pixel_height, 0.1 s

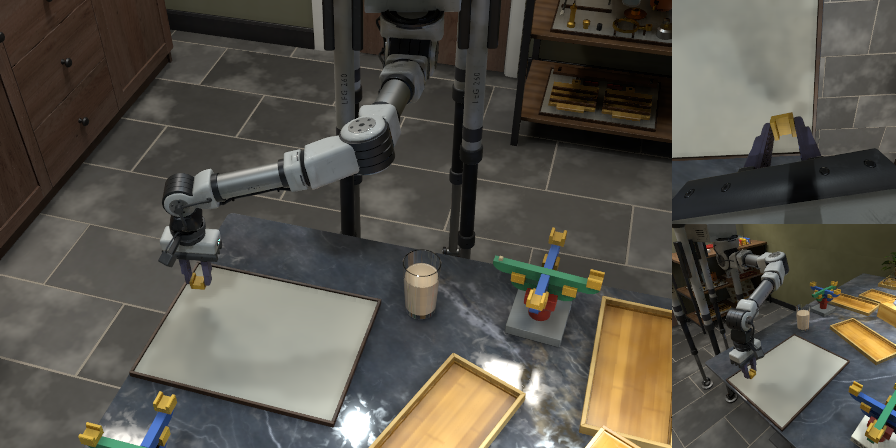R -337 1281 1246, 0 100 0, -99 0 14, 29. Base. Camera 1358, -3 68 74, 100 4 0

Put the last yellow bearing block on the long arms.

R213264099500489500490 B500500500
